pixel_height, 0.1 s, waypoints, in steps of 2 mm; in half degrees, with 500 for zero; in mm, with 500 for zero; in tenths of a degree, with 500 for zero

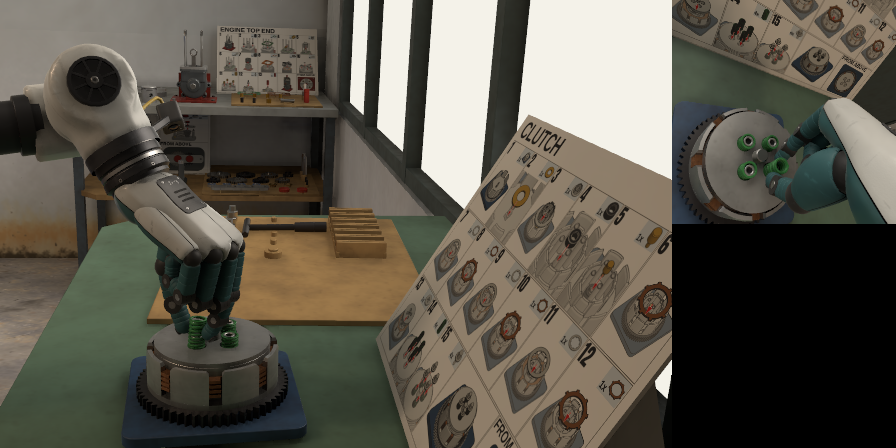R -114 287 657, -4 100 -2, 94 3 -34, 4, tips 16 33 124, 16 59 126, 6 44 65, -10 42 57, -21 41 52. Base. Camera 1175, 1 28 96, 100 -4 0

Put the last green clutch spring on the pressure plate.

R196326442500500499496t500506498i501493498m500500501r500500501l500500500 B499500499
